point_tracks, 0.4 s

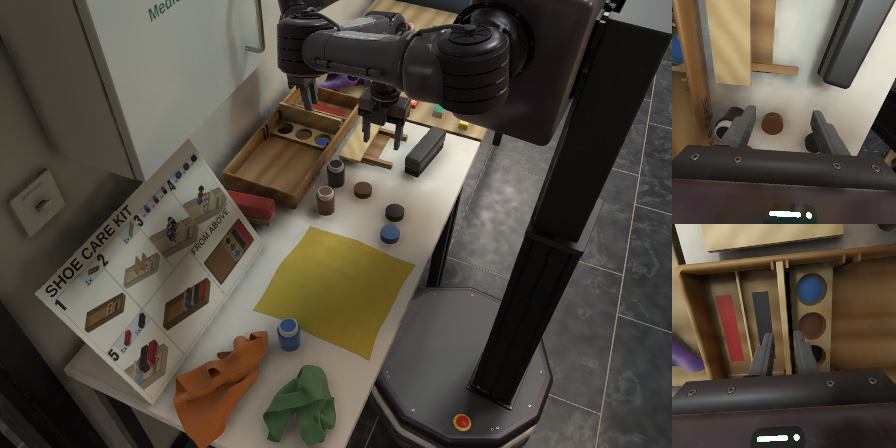R -65 -317 1538, 12 70 70, -41 68 -61, 22. L 109 -200 1403, 0 68 74, 92 28 -26, 65. Base. Camera 1781, 0 -67 -74
0: (302.9, 60.6, 1.454)
1: (313.7, 97.4, 1.551)
2: (306.6, 106.3, 1.525)
10: (383.9, 97.3, 1.314)
11: (397.8, 143.6, 1.392)
12: (364.1, 134.9, 1.414)
base: (0.000, 0.000, 0.000)

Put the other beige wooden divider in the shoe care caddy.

0: (312.8, 44.3, 1.440)
1: (322.2, 81.4, 1.541)
2: (314.1, 92.0, 1.509)
10: (383.9, 94.5, 1.343)
11: (397.5, 140.1, 1.420)
12: (364.4, 131.5, 1.442)
